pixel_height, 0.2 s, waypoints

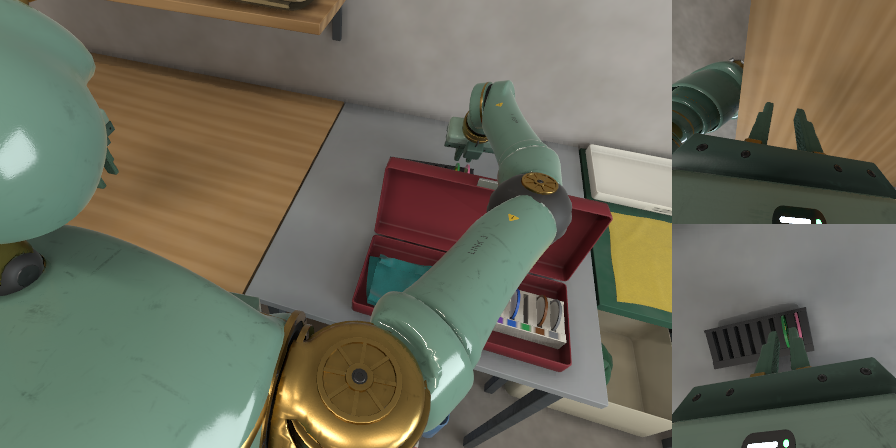R 298 581 666, 9 91 40, 98 0 -21, 15. L -449 529 541, 0 100 -1, 25 1 97, 30. Base. Camera 686, 1 78 62, 100 -1 0

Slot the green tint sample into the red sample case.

R460162081500499500500 L104174157 B500500500
